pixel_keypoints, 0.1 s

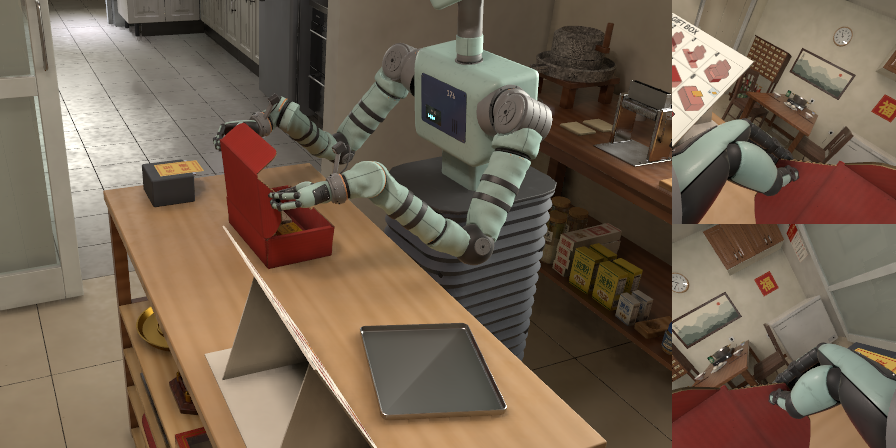R -272 -191 1841, -25 64 -72, -97 -13 22, 0, tips 13 35 103, 18 44 105, 5 45 105. L -127 -58 1594, -91 3 41, 36 -43 83, 0, tips 13 -35 103, 17 -44 105, 2 -45 104. Base. Camera 877, 5 -89 -46

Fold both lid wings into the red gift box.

R414339493396383497389380498t505531482i497476486m500486492 L493439514443449509439456505t504471483i498524486m502511494 B500500500
